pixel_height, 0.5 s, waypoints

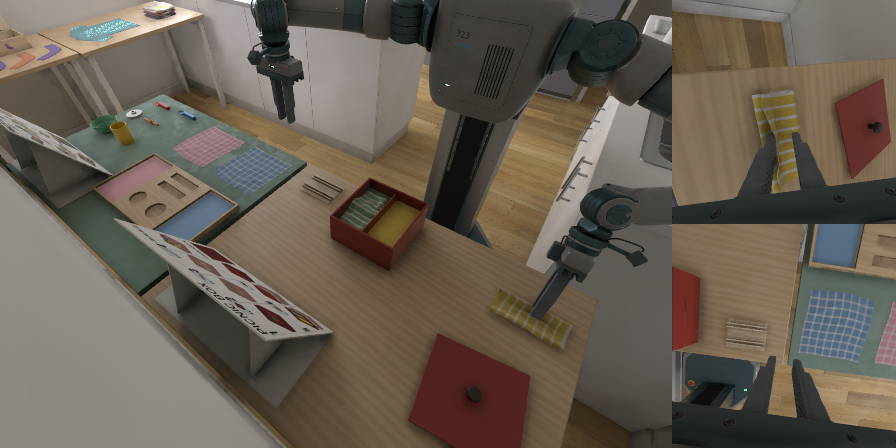R -158 492 865, 0 100 0, -79 0 61, 25. L 444 689 341, -30 87 -39, -54 -49 -68, 26. Base. Camera 722, -2 75 67, 100 3 0

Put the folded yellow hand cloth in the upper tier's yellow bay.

R286115230500500500500 L539305030530500476500 B500500500
